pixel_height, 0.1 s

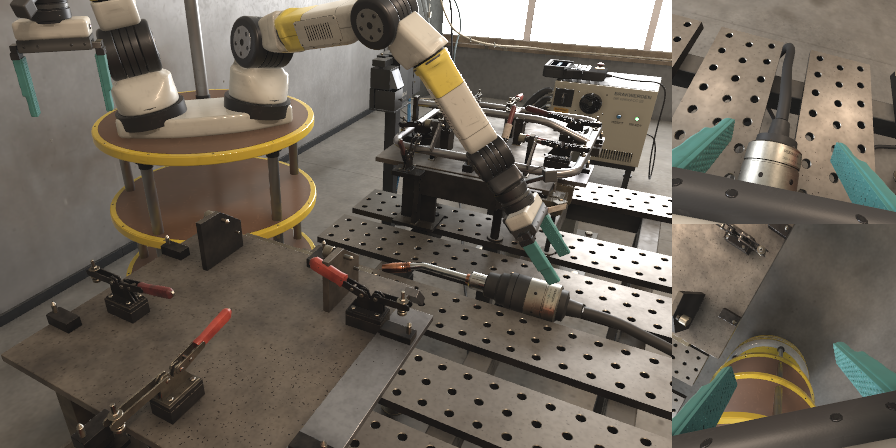R -465 270 940, 0 100 0, -97 0 -25, 110. L 451 616 954, 55 78 -31, -49 0 -87, 110. Camera 742, -1 48 88, 100 1 0

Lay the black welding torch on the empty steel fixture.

R071105472500500500500 L556264123500500500500
